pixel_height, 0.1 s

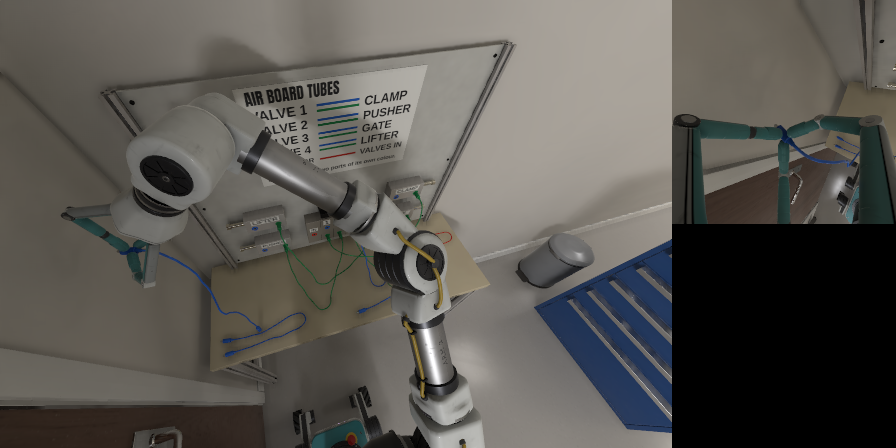R -362 373 208, -70 72 -1, 72 70 1, 9, tips 0 -9 167, 11 5 167, -10 6 167. Base. Head -16 53. Camera 864, 0 80 59, 100 0 0

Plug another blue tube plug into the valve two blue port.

R124240495500504501491t500500500i487498493m512498493 B500500500 E500500
